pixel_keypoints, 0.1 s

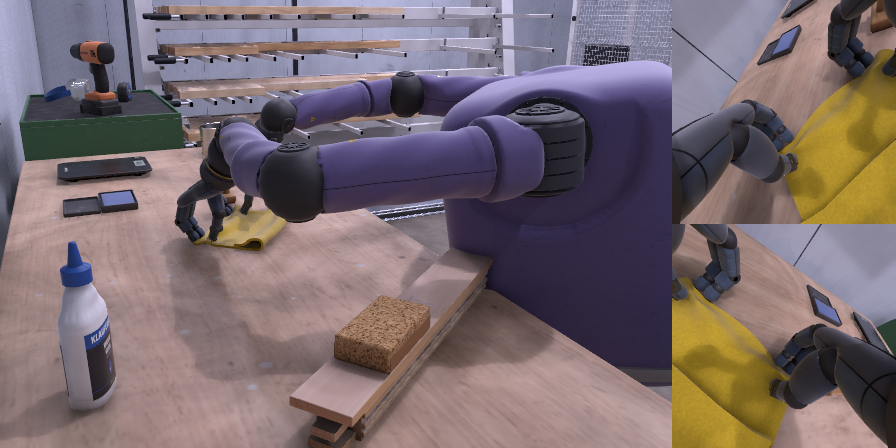R -199 -31 1246, 6 96 27, -99 3 10, 17, tips 17 26 104, 26 58 105, 7 58 105. L -231 17 1105, 8 94 35, 94 5 -33, 16, tips 17 -28 104, 26 -59 105, 7 -59 105. Camera 389, 0 -95 -32

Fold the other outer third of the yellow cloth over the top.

R395389501410477501395478500t500503500i500497500m500499500 L362419500380517501366515499t500498500i500504499m500501500
